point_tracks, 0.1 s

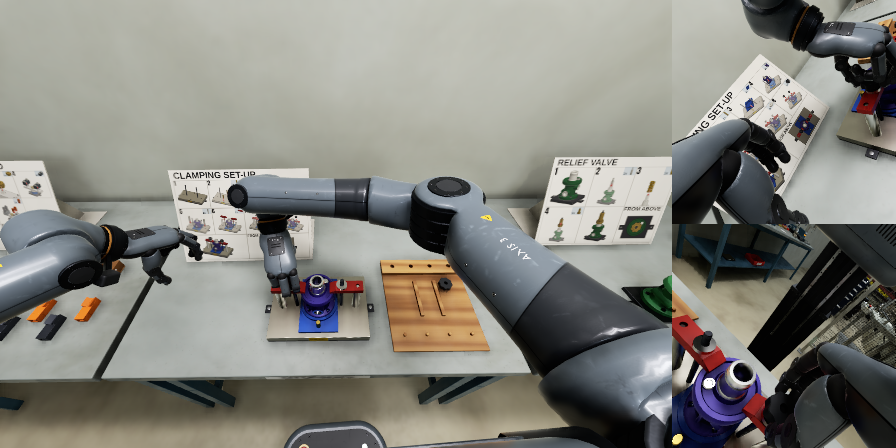R -109 136 602, 0 68 73, 20 71 -67, 30, tips 17 24 123, 26 71 124, 6 70 124, -13 40 66. L -346 93 551, 0 68 73, -47 64 -60, 57, tips 17 -10 124, 27 -84 125, 6 -84 125, -13 -40 67. Base. Head -4 47. Camera 689, 0 -68 -73
0: (282.3, 248.7, 0.515)
1: (289.4, 270.0, 0.619)
2: (291.1, 287.8, 0.585)
3: (0.017, 0.024, 0.123)
4: (0.026, 0.071, 0.124)
5: (0.006, 0.070, 0.124)
6: (-0.013, 0.040, 0.066)
10: (150.3, 229.1, 0.463)
11: (164.2, 278.5, 0.528)
12: (193.7, 252.5, 0.574)
13: (0.017, -0.010, 0.124)
14: (0.027, -0.084, 0.125)
15: (0.006, -0.084, 0.125)
16: (-0.013, -0.040, 0.067)
base: (0.000, 0.000, 0.000)
head: (-0.064, 0.819)

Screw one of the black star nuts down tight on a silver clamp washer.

0: (282.2, 248.6, 0.514)
1: (289.5, 272.6, 0.613)
2: (290.7, 284.9, 0.590)
3: (0.019, 0.046, 0.117)
4: (0.025, 0.059, 0.122)
5: (0.006, 0.059, 0.120)
6: (-0.013, 0.040, 0.063)
10: (150.2, 229.1, 0.463)
11: (164.2, 278.5, 0.528)
12: (193.7, 252.6, 0.574)
13: (0.017, -0.009, 0.124)
head: (-0.065, 0.819)
